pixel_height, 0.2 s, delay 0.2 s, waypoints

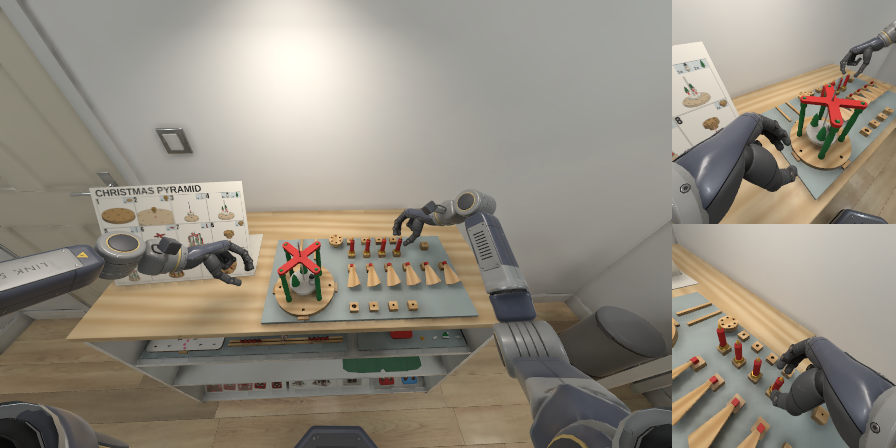R 211 512 505, -33 94 -11, -33 0 94, 32, tips 15 23 124, 24 70 125, 6 71 125, -10 40 66, -21 39 60. L -237 473 336, 55 82 -15, -27 0 -96, 31, tips 15 -24 124, 24 -70 125, 6 -70 125, -10 -40 66, -21 -39 60. Base. Camera 614, 0 67 74, 100 0 0

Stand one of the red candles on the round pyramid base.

R400239086500500500501t500500500i500499500m500500501r500500500l499500499 L241272141500500499499t500500500i500500500m500500500r500500500l500500500 B500500500
